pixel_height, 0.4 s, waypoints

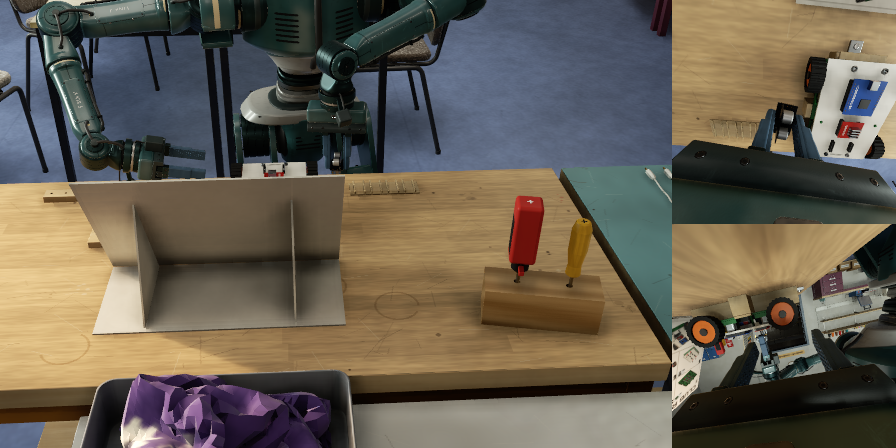R -284 759 1427, 97 21 14, -15 0 99, 74. L 2 717 1358, 0 100 0, -100 0 9, 25. Base. Camera 844, 0 54 84, 100 0 0

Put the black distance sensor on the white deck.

L315152133500552500475 B500500500
